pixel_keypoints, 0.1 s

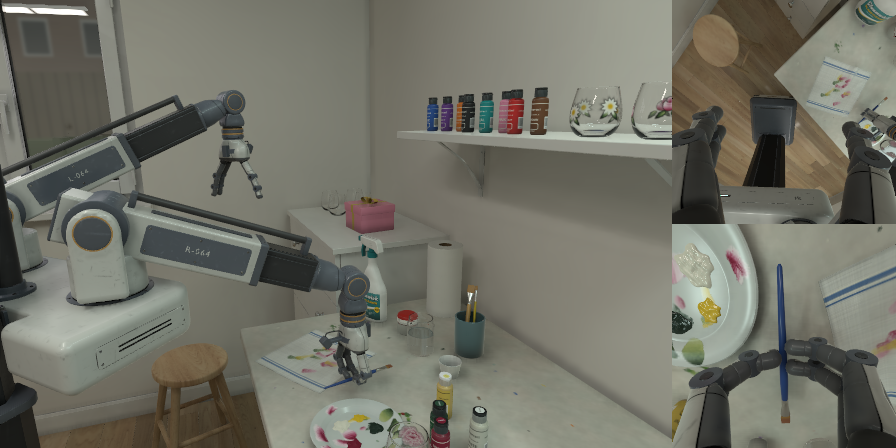R 42 368 1057, 2 97 23, -52 -19 84, 3, tips 0 -11 129, 12 9 130, -12 9 130. L -279 -90 1267, 2 97 23, 89 8 -44, 126, tips 0 75 145, 12 -74 147, -12 -74 147. Camera 639, -3 -97 -23

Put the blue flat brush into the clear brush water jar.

R516655498518727501515722495t500501499i500498499m500498499 L398387500422453500381449500
